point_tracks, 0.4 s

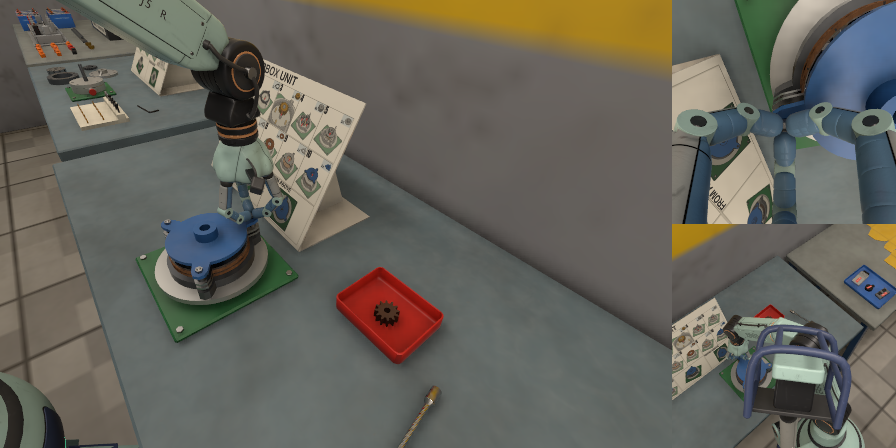R -153 -15 616, -3 78 62, -100 -7 4, 5, tips 0 -10 134, 9 5 133, -9 6 133. Base. Camera 465, 3 -78 -62
0: (240.9, 154.5, 0.541)
1: (257.4, 215.2, 0.615)
2: (243.7, 214.3, 0.616)
3: (0.000, -0.010, 0.134)
4: (0.009, 0.005, 0.133)
5: (-0.009, 0.006, 0.133)
base: (0.000, 0.000, 0.000)

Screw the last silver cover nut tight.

0: (241.0, 154.5, 0.541)
1: (252.6, 217.7, 0.609)
2: (248.0, 212.0, 0.622)
3: (0.000, -0.007, 0.130)
4: (0.005, 0.003, 0.129)
5: (-0.004, 0.002, 0.129)
